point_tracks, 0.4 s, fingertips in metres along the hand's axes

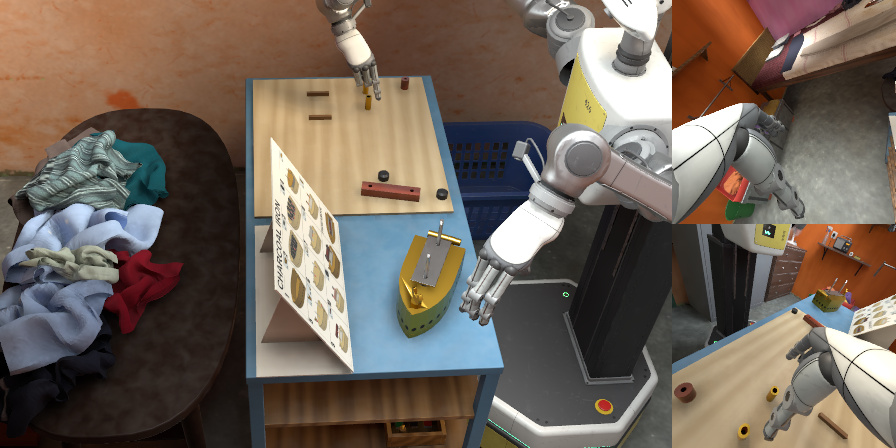R 86 -368 2283, 20 61 77, 36 68 -64, 70, tips 9 -8 134, 16 109 135, 7 47 80, -11 44 71. L 238 92 1303, -3 71 71, 72 -48 51, 104, tips 9 10 133, 25 -112 135, 7 -113 135, -11 -113 131. Base. Camera 1446, 3 -71 -71
0: (360.1, 45.9, 2.191)
1: (361.6, 71.4, 2.312)
2: (374.9, 91.4, 2.254)
3 thumb: (0.009, -0.008, 0.134)
4 index: (0.016, 0.109, 0.135)
5 middle: (0.007, 0.047, 0.080)
6 ring: (-0.011, 0.044, 0.071)
10: (509.3, 228.2, 1.218)
11: (520.9, 264.1, 1.334)
12: (468.8, 307.0, 1.271)
13 thumb: (0.009, 0.010, 0.133)
14 index: (0.025, -0.112, 0.135)
15 middle: (0.007, -0.113, 0.135)
16 ring: (-0.011, -0.113, 0.131)
base: (0.000, 0.000, 0.000)

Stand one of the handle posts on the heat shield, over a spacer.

0: (359.2, 49.7, 2.196)
1: (362.5, 76.7, 2.311)
2: (373.1, 92.9, 2.265)
3 thumb: (0.010, 0.002, 0.133)
4 index: (0.016, 0.093, 0.135)
10: (509.3, 228.1, 1.218)
11: (520.9, 264.0, 1.334)
12: (468.8, 306.9, 1.271)
